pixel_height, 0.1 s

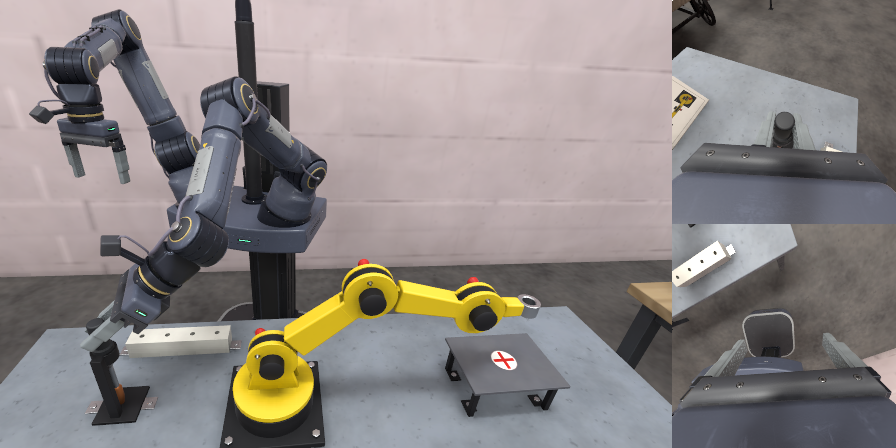R -516 284 759, 0 100 0, -97 0 23, 110. L -359 422 414, -71 64 -28, -37 0 93, 23. Base. Camera 593, 2 45 89, 100 -5 0

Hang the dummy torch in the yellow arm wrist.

R100174309500500500500 L093332176500500500478 B500500500
